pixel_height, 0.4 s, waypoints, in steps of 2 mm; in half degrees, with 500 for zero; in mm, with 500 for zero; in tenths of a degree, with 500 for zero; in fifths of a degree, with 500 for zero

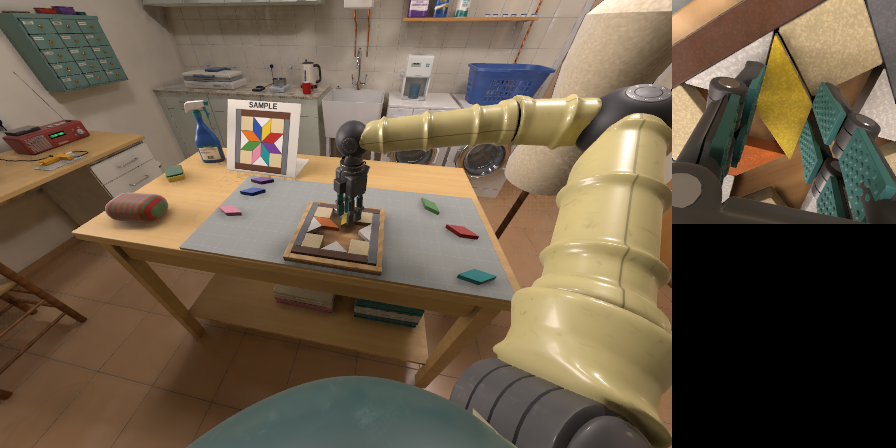R 41 439 552, -1 100 0, 56 0 -83, 38. Base. Head -22 41. Camera 1362, 0 66 75, 100 0 0

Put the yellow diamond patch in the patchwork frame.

R348214458500500500495 B500500500
